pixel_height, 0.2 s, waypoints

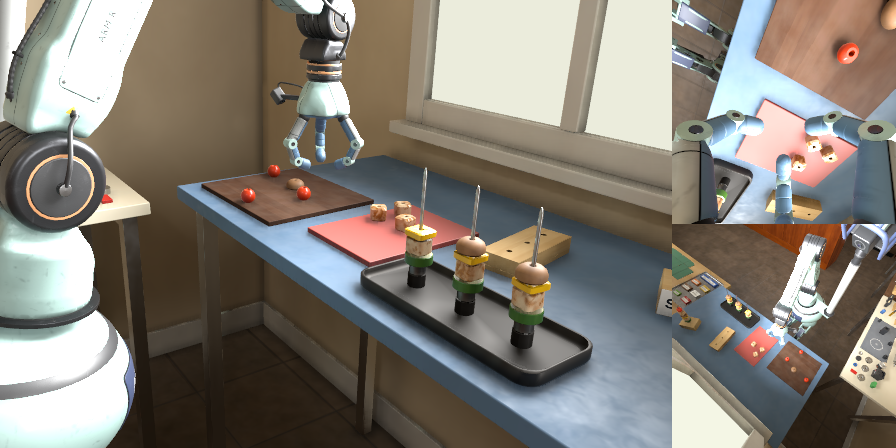R -16 291 1070, 0 100 -1, 82 1 57, 49, tips 0 -33 134, 28 16 133, -29 16 133. Base. Camera 405, 1 35 94, 100 -3 0

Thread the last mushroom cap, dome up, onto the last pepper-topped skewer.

R314163104501500500499t500500499i500500500m499500500
